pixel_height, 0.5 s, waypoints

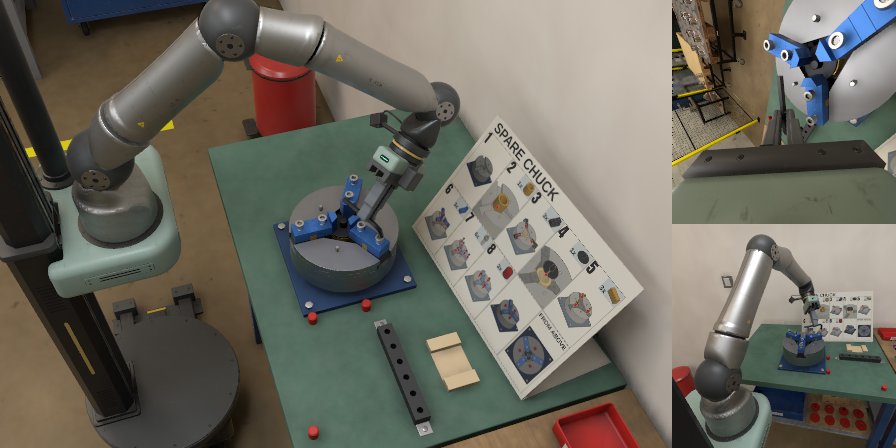R 69 948 793, -50 73 -47, 54 69 49, 7. Base. Camera 1140, 1 78 63, 100 -1 0

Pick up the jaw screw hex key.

R350197183477490524493 B500500500
